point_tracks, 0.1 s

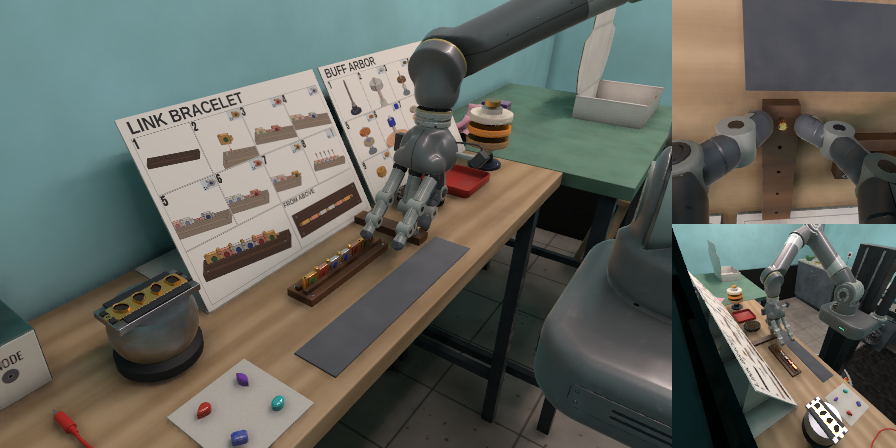R 150 -3 913, -6 91 40, -61 28 -74, 16, tips 0 -21 176, 30 125 157, 0 19 178, -30 123 158. Camera 473, 0 -88 -48
0: (426.7, 157.0, 0.865)
1: (422.8, 218.6, 0.926)
2: (413.0, 224.2, 0.900)
3: (0.000, -0.021, 0.176)
4: (0.030, 0.125, 0.157)
5: (0.000, 0.019, 0.178)
6: (-0.030, 0.123, 0.158)

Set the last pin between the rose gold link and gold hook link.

0: (426.7, 156.9, 0.865)
1: (421.7, 219.2, 0.923)
2: (414.2, 223.5, 0.903)
3: (0.000, -0.017, 0.176)
5: (0.000, 0.014, 0.178)
6: (-0.030, 0.125, 0.156)
